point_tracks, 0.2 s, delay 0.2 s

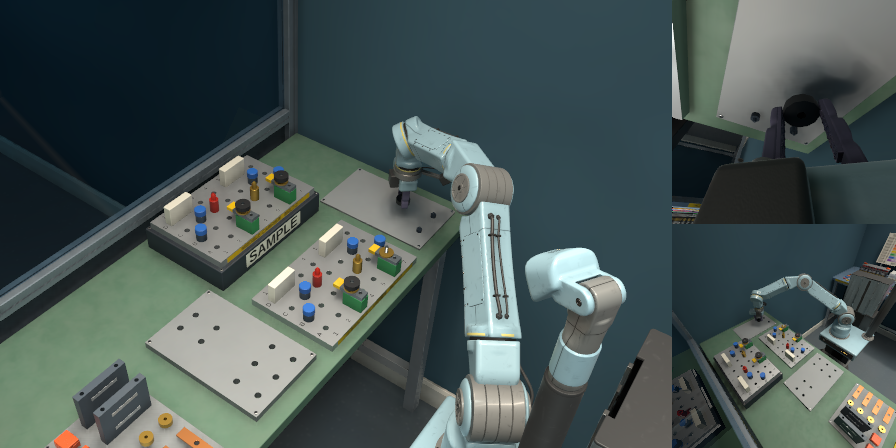R 170 -54 1830, -2 75 66, -10 -66 75, 35. Base. Camera 2070, 4 -75 -66
0: (407.7, 162.2, 1.751)
1: (405.2, 208.3, 1.810)
2: (401.5, 194.3, 1.851)
base: (0.000, 0.000, 0.000)

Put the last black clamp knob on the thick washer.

0: (403.9, 173.2, 1.648)
1: (403.5, 220.2, 1.711)
2: (394.9, 208.1, 1.743)
